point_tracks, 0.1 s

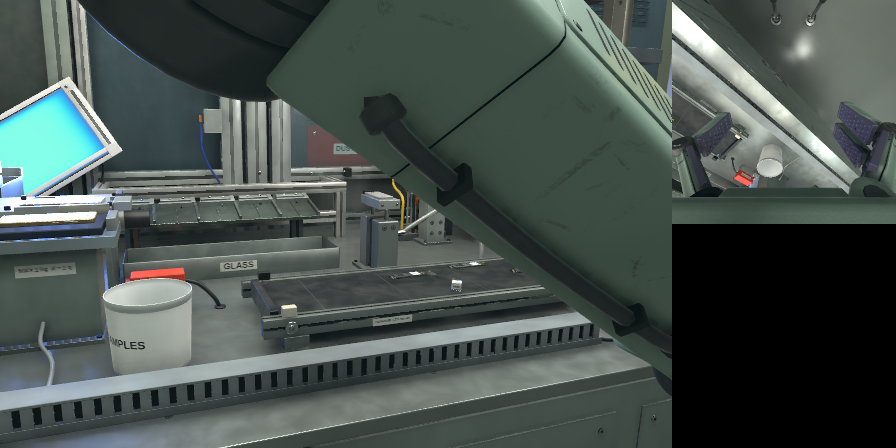R 60 -89 456, -1 98 20, -44 17 -88, 120. Camera 1124, 1 -98 -20
0: (408.4, -26.0, 0.432)
1: (425.9, 121.1, 0.517)
2: (373.6, 121.5, 0.394)

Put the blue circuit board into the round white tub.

0: (408.4, -26.0, 0.432)
1: (420.0, 121.2, 0.500)
2: (383.0, 121.5, 0.412)
